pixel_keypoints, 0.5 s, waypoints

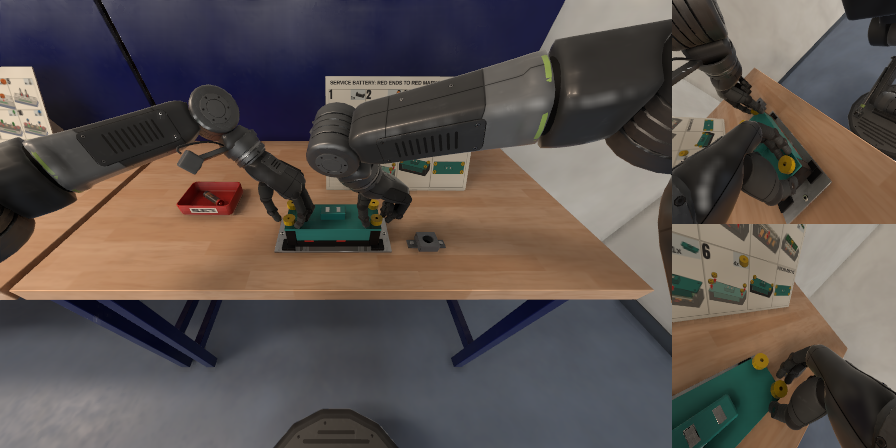R 87 -12 473, 0 70 71, 90 -31 31, 33, tips 16 22 124, 24 70 125, 6 70 125, -10 42 59, -22 41 52. L -102 -12 476, -1 70 71, -98 -16 14, 32, tips 15 -23 124, 24 -70 125, 7 -70 125, -10 -41 58, -22 -40 53. Base. Head 0 36. Camera 413, 0 -70 -71

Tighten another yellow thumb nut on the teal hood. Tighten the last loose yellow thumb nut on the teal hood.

R549416504539505476541476528t499500500i499501500m500501500r500498506l501498506 L442416498440499463463481534t500501500i500499500m500499500r500502507l501501506 B500500500
